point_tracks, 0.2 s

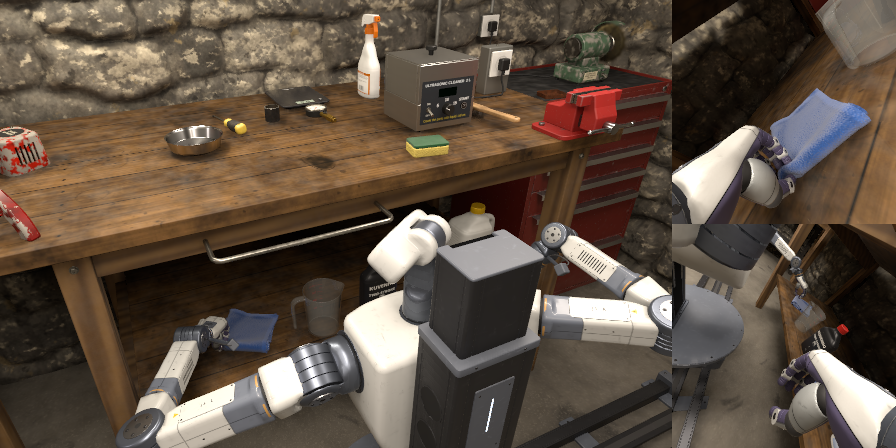R 467 209 1338, 3 86 51, -100 -2 9, 30, tips 15 24 125, 21 70 126, 4 69 125, -13 70 121, -28 72 109. L -339 354 1453, -2 68 73, -16 72 -68, 14, tips 16 -35 123, 21 -62 125, 4 -65 125, -13 -61 122, -28 -63 110. Base. Camera 1477, -2 -87 -50
0: (513.0, 263.5, 1.277)
1: (515.6, 299.9, 1.335)
2: (496.7, 299.2, 1.340)
3: (0.015, 0.024, 0.125)
4: (0.021, 0.070, 0.126)
5: (0.004, 0.069, 0.125)
6: (-0.013, 0.070, 0.121)
7: (-0.028, 0.072, 0.109)
10: (214.1, 320.6, 1.366)
11: (218.8, 347.6, 1.442)
12: (222.5, 337.4, 1.465)
13: (0.016, -0.035, 0.123)
14: (0.021, -0.062, 0.125)
15: (0.004, -0.065, 0.125)
16: (-0.013, -0.061, 0.122)
17: (-0.028, -0.063, 0.110)
base: (0.000, 0.000, 0.000)

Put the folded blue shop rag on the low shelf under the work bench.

0: (512.9, 263.5, 1.277)
1: (515.6, 299.8, 1.335)
2: (496.7, 299.2, 1.340)
6: (-0.013, 0.069, 0.121)
10: (214.2, 320.2, 1.366)
11: (218.4, 348.1, 1.440)
12: (222.3, 337.8, 1.464)
13: (0.015, -0.031, 0.123)
14: (0.021, -0.065, 0.124)
15: (0.004, -0.068, 0.124)
16: (-0.013, -0.066, 0.122)
17: (-0.028, -0.068, 0.110)
